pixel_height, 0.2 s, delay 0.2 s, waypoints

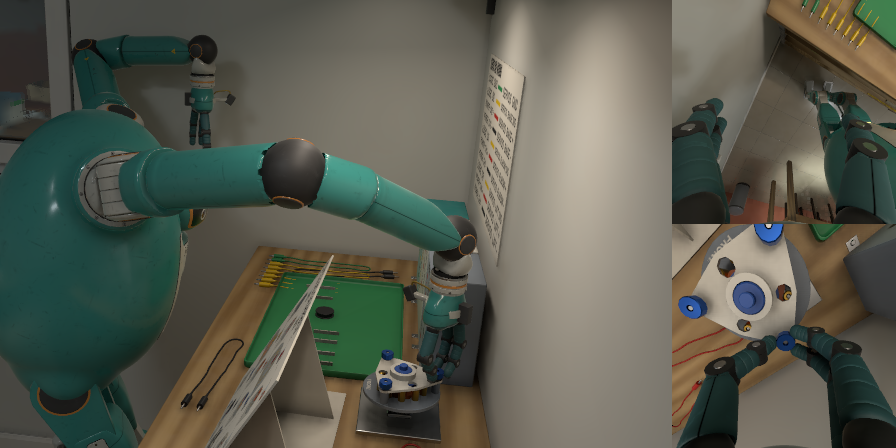R 210 591 1059, 0 100 1, 65 -1 76, 14, tips 0 -16 146, 12 15 147, -12 15 146. L -311 393 1760, 0 100 0, 34 0 -94, 126, tips 0 75 145, 12 -74 147, -12 -74 147. Base. Camera 691, 2 31 95, 100 -7 0

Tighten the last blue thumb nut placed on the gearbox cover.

R438369100500421500510t500495500i500505500m500505500 L201145299499500500500 B500500500
